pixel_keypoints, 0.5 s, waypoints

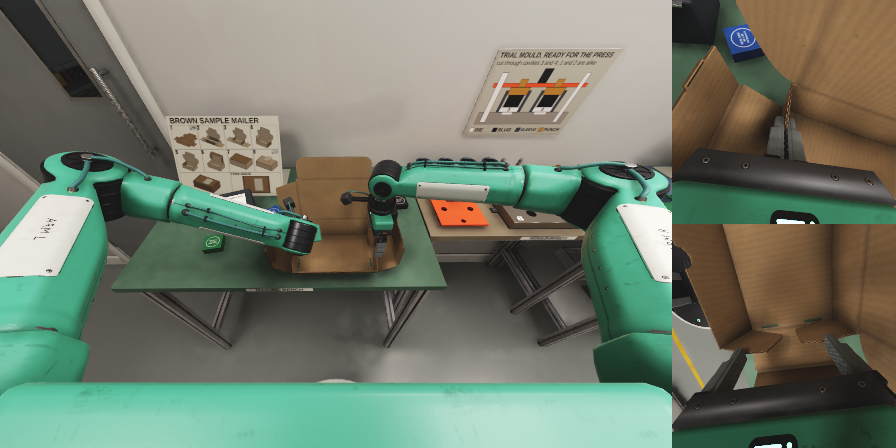R 117 41 668, 1 69 72, -4 -72 69, 106. L -113 36 725, -14 3 99, 98 -14 14, 2. Base. Head 0 48. Camera 617, 0 -67 -74

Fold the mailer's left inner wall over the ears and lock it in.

R542479534538535562535505509 L464517506472514508457518502 B500500500
